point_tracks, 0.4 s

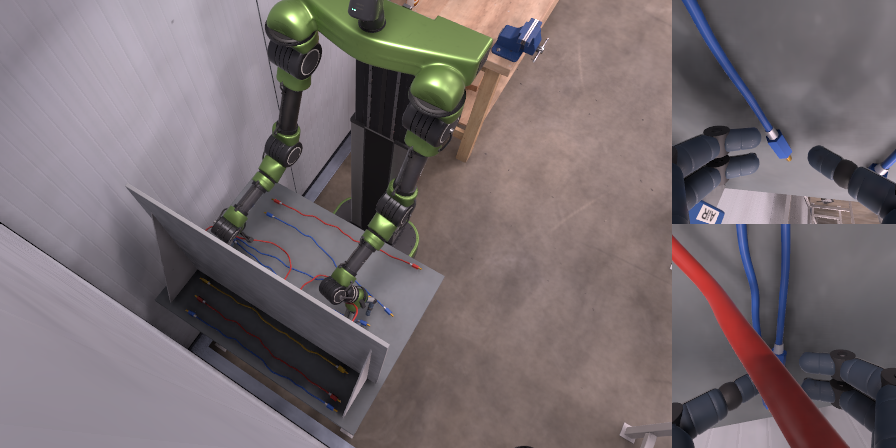R -404 59 1989, -26 40 88, -49 73 -48, 25, tips 0 -21 130, 12 20 131, -12 20 130. L 97 347 1851, 23 74 63, 77 -54 35, 36, tips 0 27 129, 12 -26 130, -12 -26 131. Base. Camera 2692, -3 -42 -91
0: (233.9, 225.8, 1.883)
1: (234.7, 233.8, 1.999)
2: (227.9, 242.3, 1.978)
3: (0.000, -0.021, 0.130)
4: (0.012, 0.020, 0.131)
5: (-0.012, 0.020, 0.130)
10: (355.0, 297.2, 1.775)
11: (367.7, 314.2, 1.860)
12: (356.0, 323.5, 1.841)
13: (0.000, 0.027, 0.129)
14: (0.012, -0.026, 0.130)
15: (-0.012, -0.026, 0.131)
base: (0.000, 0.000, 0.000)

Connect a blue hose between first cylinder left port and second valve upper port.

0: (233.9, 225.9, 1.883)
1: (234.7, 233.9, 1.999)
2: (227.9, 242.4, 1.978)
3: (0.000, -0.022, 0.130)
4: (0.012, 0.020, 0.130)
5: (-0.012, 0.021, 0.130)
10: (357.9, 301.5, 1.749)
11: (366.2, 314.8, 1.849)
12: (356.2, 325.7, 1.824)
13: (0.000, 0.028, 0.129)
14: (0.012, -0.026, 0.131)
